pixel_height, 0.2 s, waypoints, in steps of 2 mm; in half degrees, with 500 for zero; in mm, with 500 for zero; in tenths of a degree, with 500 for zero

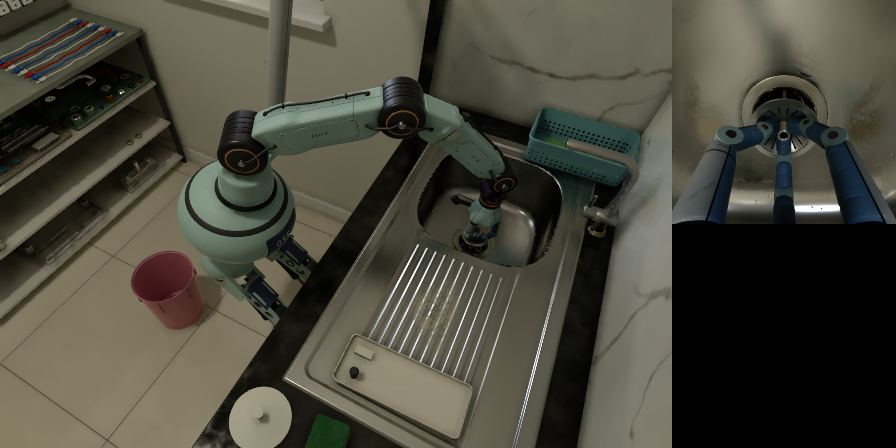R 412 1038 816, 0 100 0, 85 0 53, 8, tips 0 -14 146, 11 6 146, -8 5 146. Base. Camera 1714, -1 77 64, 100 1 0

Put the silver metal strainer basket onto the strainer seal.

R475236336500500500492t501511494i488490492m506496497 B500500500
